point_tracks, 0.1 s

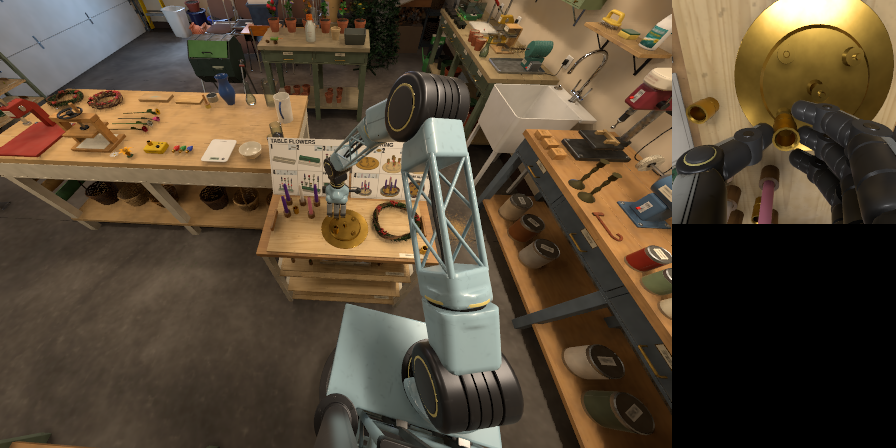R 6 -67 1090, 0 57 82, -8 82 -56, 23, tips 0 -22 176, 30 16 176, 0 24 179, -30 18 176. Camera 964, 0 -56 -83
0: (336.3, 192.1, 0.991)
1: (336.5, 205.6, 1.102)
2: (335.9, 212.5, 1.078)
3: (0.000, -0.022, 0.176)
4: (0.030, 0.016, 0.176)
5: (0.000, 0.024, 0.179)
6: (-0.030, 0.018, 0.176)

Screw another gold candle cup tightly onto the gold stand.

0: (336.3, 192.4, 0.993)
1: (336.4, 206.9, 1.100)
2: (336.1, 211.5, 1.084)
3: (0.000, -0.016, 0.174)
4: (0.030, 0.016, 0.177)
5: (0.000, 0.014, 0.176)
6: (-0.030, 0.018, 0.177)
